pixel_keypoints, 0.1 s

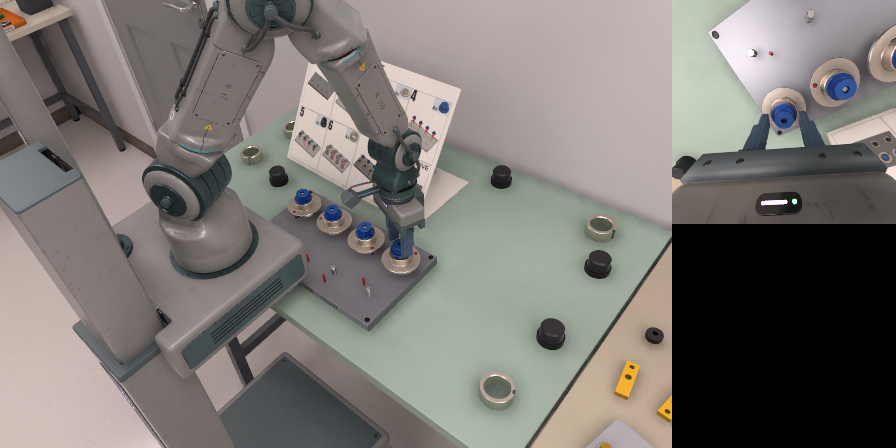R 122 34 1070, 12 72 68, -40 -59 70, 42. Base. Camera 850, -12 -72 -68

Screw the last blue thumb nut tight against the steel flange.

R560454499571541500555511500 B500500500
